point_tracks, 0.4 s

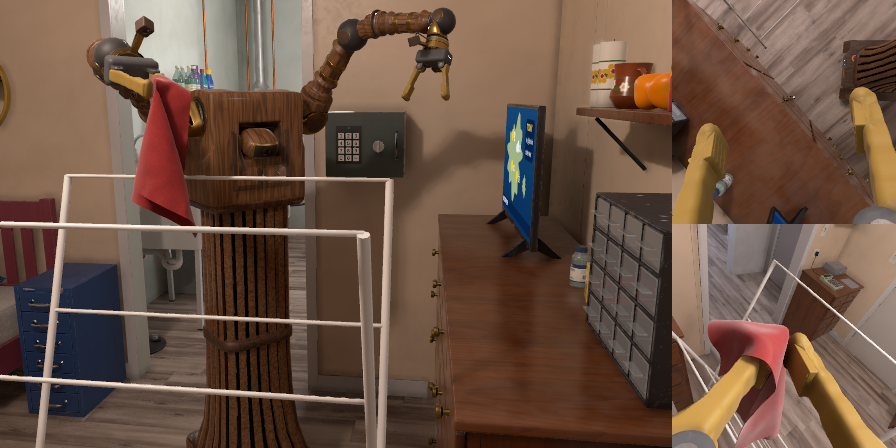R -302 -222 988, 56 44 -71, -81 8 -58, 1. L 233 -335 1569, -23 96 -15, -80 -11 59, 100. Camera 1427, -1 -98 -20
0: (127.8, 68.6, 1.073)
1: (157.1, 87.9, 0.994)
2: (144.2, 87.3, 0.982)
10: (434.1, 51.8, 1.587)
11: (404.4, 94.7, 1.605)
12: (445.3, 93.7, 1.534)

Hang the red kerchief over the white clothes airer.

0: (133.7, 90.5, 1.111)
1: (172.5, 125.1, 1.063)
2: (162.8, 125.1, 1.048)
10: (434.1, 51.9, 1.587)
11: (404.5, 94.8, 1.605)
12: (445.4, 93.9, 1.534)
